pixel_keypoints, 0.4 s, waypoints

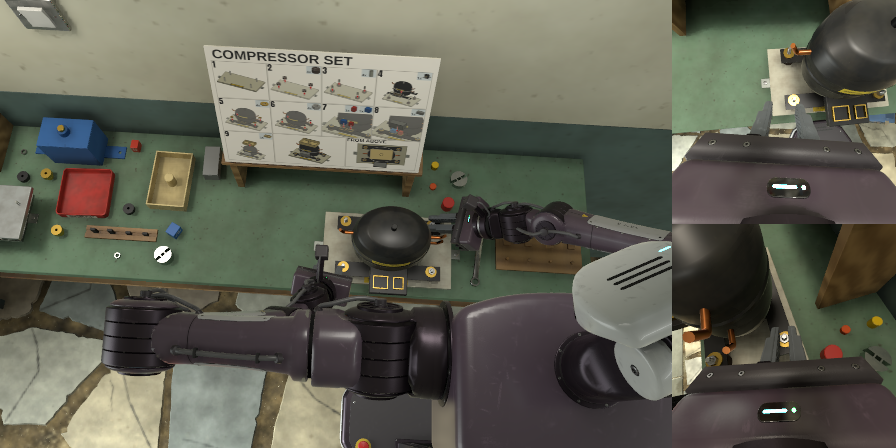R 224 -1 1353, -71 0 70, 29 -91 30, 12. L -15 96 1245, 13 -26 96, 97 21 -8, 32. Base. Camera 1339, 0 -32 -95

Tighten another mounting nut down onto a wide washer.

R642504498595505501598494498 L483598500504570500480562500 B500500500
